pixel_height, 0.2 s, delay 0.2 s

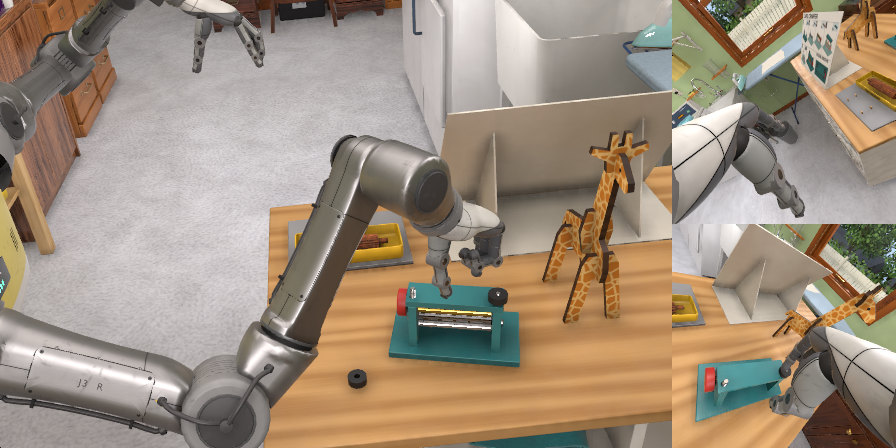R 119 603 760, -1 100 1, 79 0 61, 27, tips 14 20 134, 16 81 135, 7 47 81, -11 43 71. L -256 492 1343, 0 100 0, -98 0 -17, 104, tips 9 10 133, 25 -112 135, 6 -113 135, -11 -113 131. Camera 758, -5 55 83, 100 8 0

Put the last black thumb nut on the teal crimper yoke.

R419289149499474500500t500500500i500500500m500500500r500500500 L227063266
